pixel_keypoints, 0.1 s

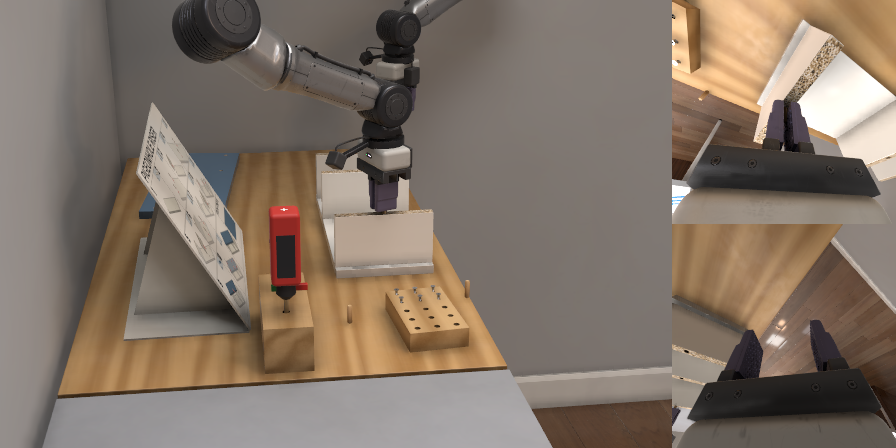R 133 -254 2173, 0 93 36, 62 -28 73, 60. L 80 -37 1689, 2 93 36, -44 -31 84, 6. Base. Camera 1477, -1 -93 -36

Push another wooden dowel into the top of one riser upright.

R560244500549331500570320500 L546368502539464505552475498 B500500500
